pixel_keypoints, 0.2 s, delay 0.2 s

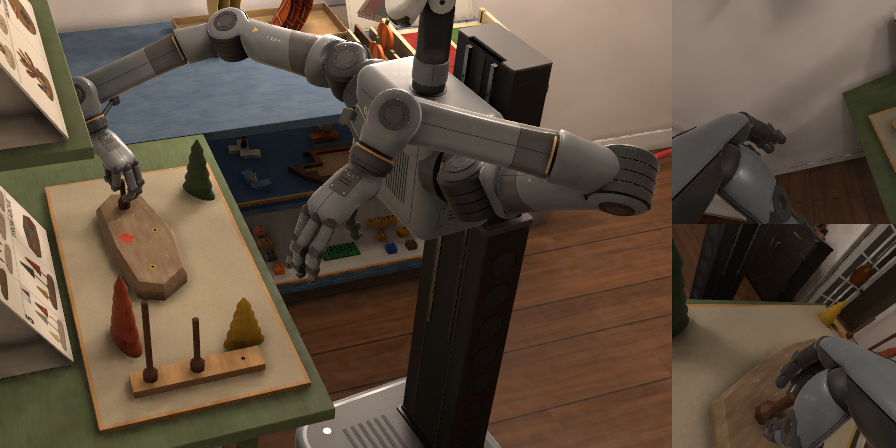R -454 -74 2088, -6 81 59, 76 42 -50, 34, tips 16 20 123, 26 73 124, 6 69 124, -13 41 61. L -14 36 1433, -5 81 59, 72 -38 58, 96, tips 17 13 122, 29 -106 123, 6 -107 125, -18 -107 121. Camera 1297, 5 -80 -59

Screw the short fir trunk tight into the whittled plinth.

R285377500273449492305447510t501495500i500505501m500509501r500499505 L494434500518512500460559500
